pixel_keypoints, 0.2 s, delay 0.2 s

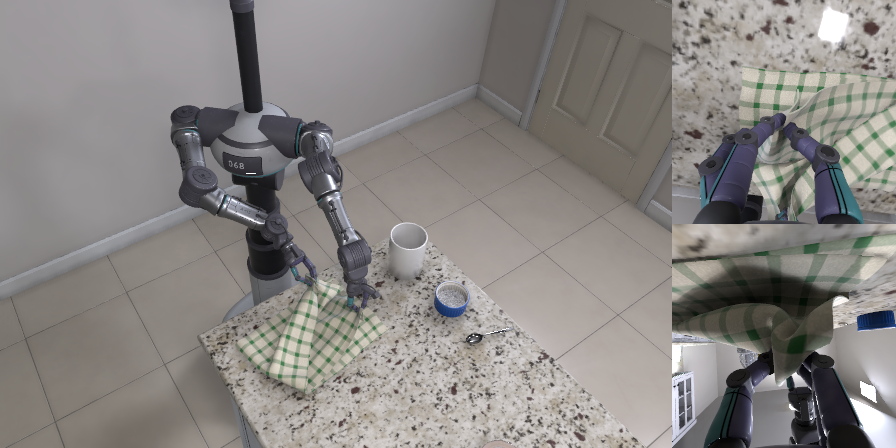R -65 148 1510, 57 81 -12, 76 -47 45, 0, tips 0 -6 97, 8 3 98, -8 4 99. L 54 203 1418, 8 77 64, -74 47 -48, 11, tips 0 5 97, 8 -4 100, -8 -32 97. Camera 2186, 1 -69 -73

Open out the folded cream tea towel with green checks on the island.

R449527500t500515492i500487493m500486493 L517567497517622499524616495t500496498i500506498m500508500
